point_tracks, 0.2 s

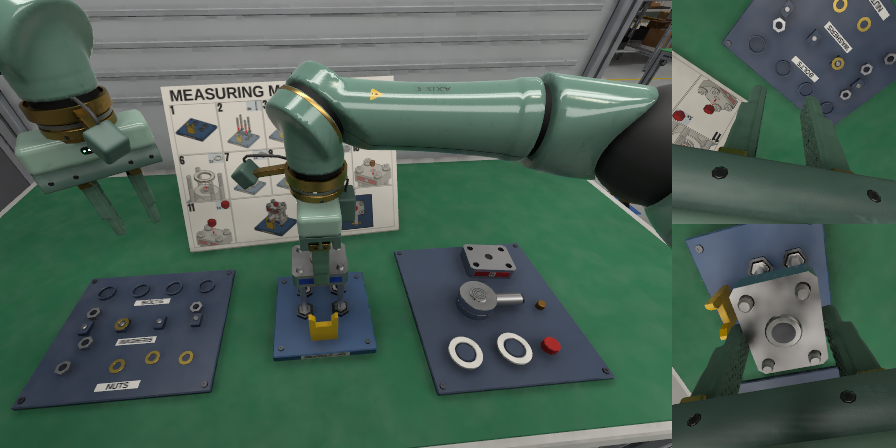R -23 48 441, 0 75 66, -9 -66 74, 60. L -256 -8 392, 0 74 67, -82 39 -43, 30. Base. Camera 437, 0 -75 -67
0: (316.0, 187.3, 0.361)
1: (320.8, 278.8, 0.411)
2: (317.8, 237.2, 0.471)
10: (81.8, 126.6, 0.312)
11: (111.9, 224.1, 0.382)
12: (154.9, 209.2, 0.403)
base: (0.000, 0.000, 0.000)

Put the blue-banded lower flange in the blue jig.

0: (316.0, 189.4, 0.362)
1: (320.5, 277.3, 0.416)
2: (317.9, 241.0, 0.468)
10: (81.2, 126.6, 0.311)
11: (111.5, 224.2, 0.381)
12: (154.6, 209.3, 0.402)
